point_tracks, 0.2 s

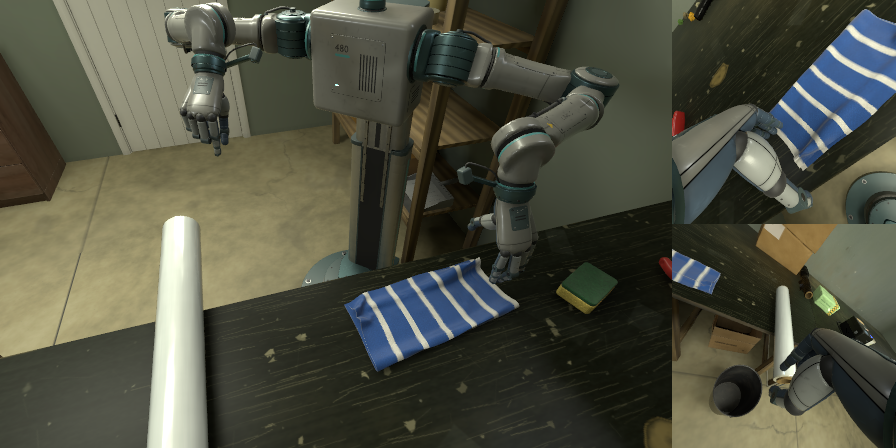R -238 -164 756, 1 74 68, -12 67 -73, 11, tips 15 26 122, 15 68 123, 6 36 87, -8 31 78, -18 32 70. L 291 55 717, -10 43 90, -24 -89 40, 93, tips 15 9 122, 21 -103 119, 4 -104 123, -12 -104 119, -28 -100 99. Camera 1410, 0 -73 -68
0: (205.4, 86.1, 0.675)
1: (222.3, 139.7, 0.767)
2: (217.1, 147.4, 0.745)
3: (0.015, 0.026, 0.122)
4: (0.015, 0.068, 0.123)
5: (0.006, 0.036, 0.087)
6: (-0.008, 0.031, 0.078)
7: (-0.018, 0.032, 0.070)
10: (517.0, 225.2, 0.609)
11: (472.2, 225.5, 0.739)
12: (495.5, 278.4, 0.694)
13: (0.015, 0.009, 0.122)
14: (0.021, -0.103, 0.119)
15: (0.004, -0.104, 0.123)
16: (-0.012, -0.104, 0.119)
17: (-0.028, -0.100, 0.099)

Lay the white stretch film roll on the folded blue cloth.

3: (0.015, 0.027, 0.122)
6: (-0.008, 0.031, 0.077)
10: (506.0, 218.4, 0.593)
11: (465.6, 221.0, 0.724)
12: (486.6, 274.9, 0.676)
13: (0.015, 0.010, 0.122)
15: (0.004, -0.105, 0.122)
16: (-0.012, -0.105, 0.119)
17: (-0.029, -0.102, 0.098)
